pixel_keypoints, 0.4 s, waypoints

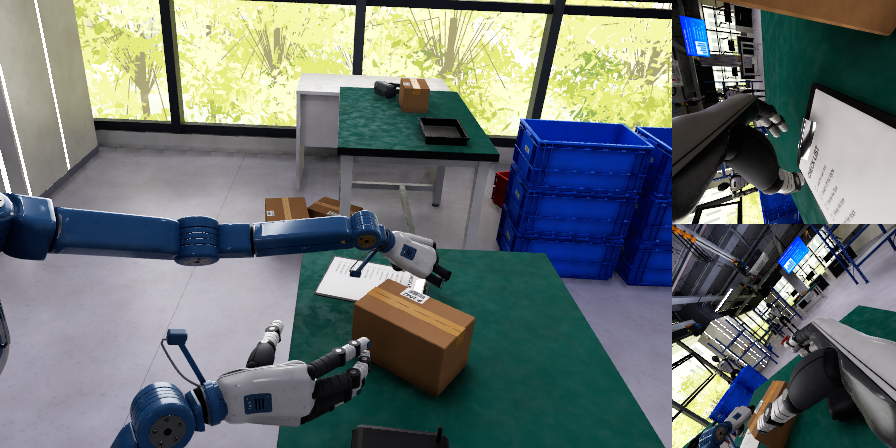R -31 195 939, 42 -33 84, 91 15 -40, 136, tips 21 -15 175, 30 148 177, 6 149 178, -18 150 173, -40 147 146. L 250 146 1632, 30 30 91, -88 -29 38, 89, tips 22 -11 177, 33 -122 178, 9 -122 178, -14 -57 94, -31 -55 84. Camera 938, 4 -88 -47

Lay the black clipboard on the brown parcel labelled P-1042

R445729500441654500523686500 L574562502563567503601587501t500500500i500500500m500500500r500500500l500500500
